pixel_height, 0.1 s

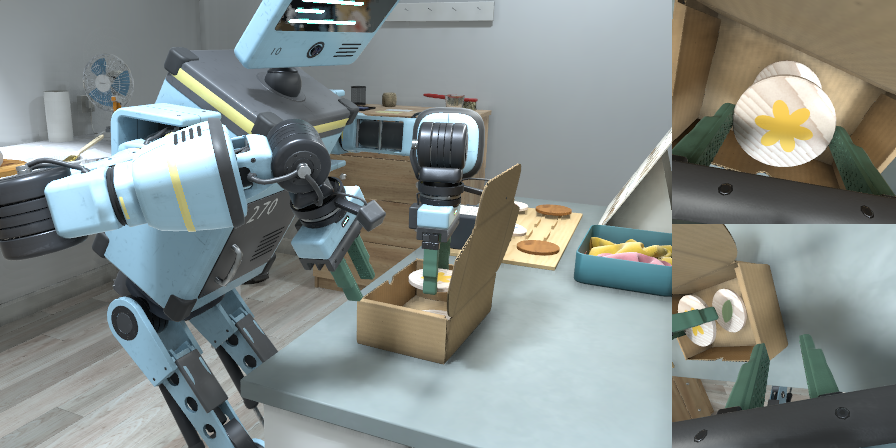R 33 313 842, 37 87 32, -43 47 -77, 30. L 162 361 1000, 0 100 0, -33 0 -94, 89. Base. Camera 447, 0 27 96, 100 -1 0

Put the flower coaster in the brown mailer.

R358280134 L434296052500500500495 B500500500
